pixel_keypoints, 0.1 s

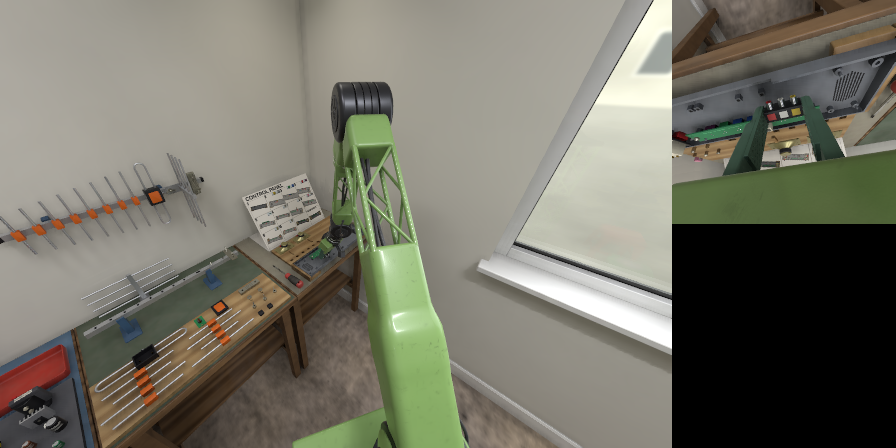R -56 147 1076, -31 61 73, -64 43 -63, 43. Base. Camera 760, 0 -83 -56

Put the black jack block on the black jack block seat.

R495522504492540497485547506 B500500500
